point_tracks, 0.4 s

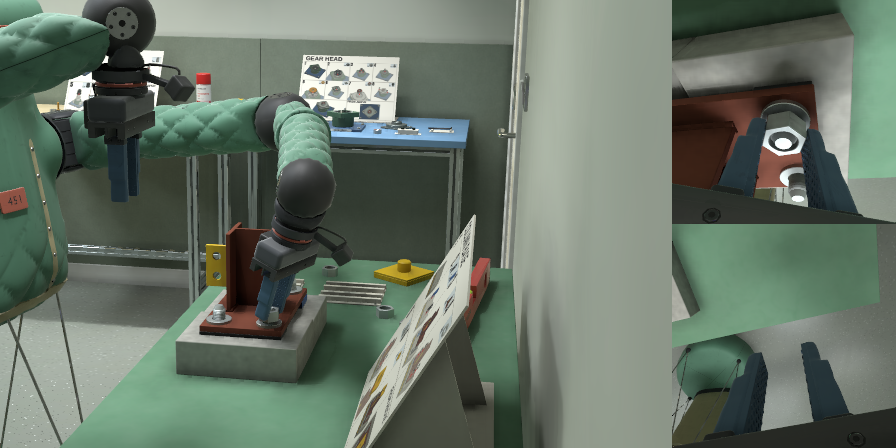R -267 -44 1249, -2 97 25, -15 24 -96, 28. L -102 130 1532, -28 88 39, -52 20 -83, 30. Camera 602, 2 -97 -24
0: (120.8, 93.2, 1.219)
1: (131.0, 184.3, 1.272)
2: (117.4, 192.1, 1.226)
10: (289.5, 239.2, 1.486)
11: (260.1, 311.0, 1.512)
12: (278.6, 302.3, 1.553)

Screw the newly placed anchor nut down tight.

0: (120.6, 93.3, 1.219)
1: (130.8, 184.5, 1.272)
2: (117.2, 192.3, 1.226)
10: (284.2, 241.2, 1.477)
11: (257.1, 310.1, 1.517)
12: (281.1, 304.3, 1.546)
